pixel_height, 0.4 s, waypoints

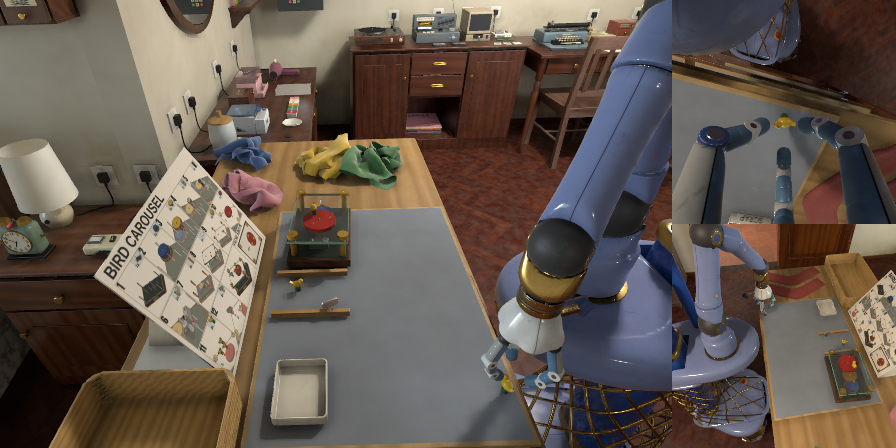R 271 577 394, 0 100 0, -24 0 -97, 37, tips 0 -27 146, 23 13 147, -23 13 147. Base. Camera 648, -2 58 81, 100 3 0

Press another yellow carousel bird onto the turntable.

R511372060i500500500m500500500 B500500500
